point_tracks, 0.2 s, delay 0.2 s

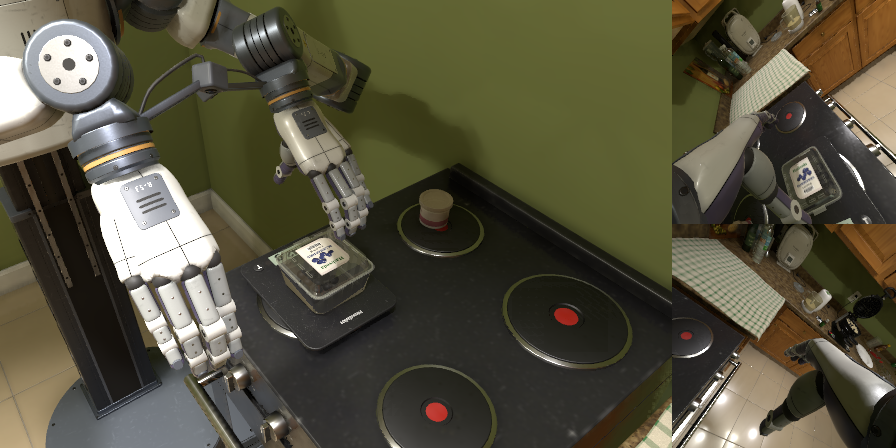R -127 77 533, 0 77 63, 60 51 -61, 96, tips 15 -12 123, 21 106 124, 4 106 125, -13 107 122, -28 104 102. L -36 -22 800, 0 78 63, -60 -50 62, 96, tips 15 28 113, 21 -122 114, 4 -122 115, -13 -123 111, -28 -118 92. Camera 695, 0 -77 -63
0: (172.1, 202.6, 0.457)
1: (167.8, 271.8, 0.569)
2: (226.4, 347.9, 0.498)
3: (0.015, -0.012, 0.123)
4: (0.021, 0.106, 0.124)
5: (0.004, 0.106, 0.125)
6: (-0.013, 0.107, 0.122)
7: (-0.028, 0.104, 0.102)
10: (306.0, 129.6, 0.724)
11: (285.4, 186.8, 0.836)
12: (334.3, 228.2, 0.764)
13: (0.015, 0.028, 0.113)
14: (0.021, -0.122, 0.114)
15: (0.004, -0.122, 0.115)
16: (-0.013, -0.123, 0.111)
17: (-0.028, -0.118, 0.092)

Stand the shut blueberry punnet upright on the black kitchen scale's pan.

0: (172.2, 202.3, 0.457)
1: (167.9, 271.6, 0.569)
2: (226.5, 347.7, 0.498)
10: (306.1, 126.7, 0.722)
11: (285.3, 184.3, 0.833)
12: (334.4, 225.8, 0.762)
13: (0.015, 0.029, 0.114)
17: (-0.028, -0.119, 0.090)
